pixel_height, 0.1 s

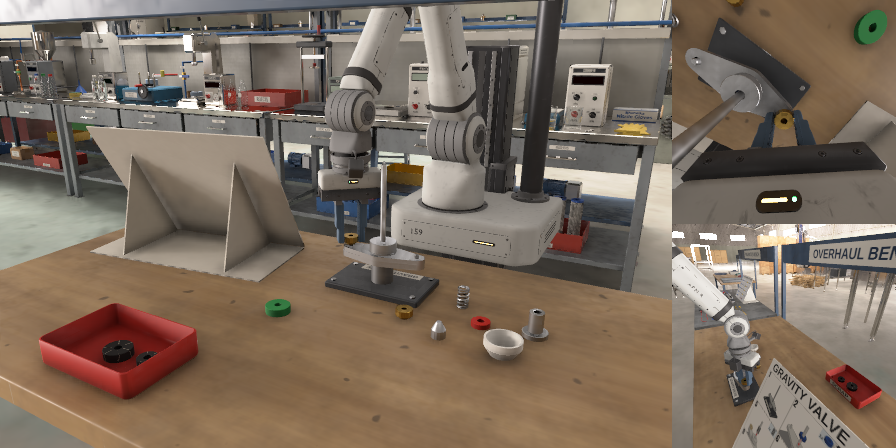R 23 333 942, 0 100 0, -99 0 -16, 27. Base. Camera 420, 0 31 95, 100 1 0

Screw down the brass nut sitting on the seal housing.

R350234088500500500515 B500500500
